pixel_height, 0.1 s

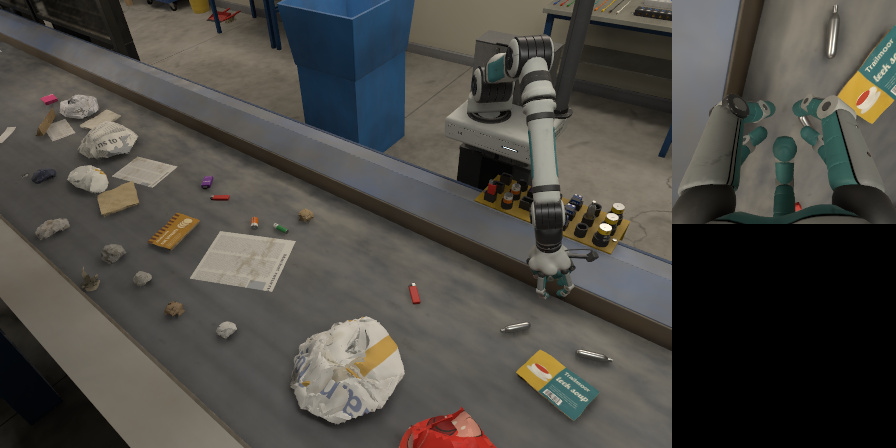R 491 1043 868, 20 98 -6, -95 18 -26, 39, tips 0 -31 147, 29 -10 147, 18 24 147, 13 -17 93, -29 -10 147. Base. Camera 1189, -6 66 75, 100 8 0

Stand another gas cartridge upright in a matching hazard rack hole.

R531298121496474489500t500500500i500500500m500500500r500500500l500500500 B500500500
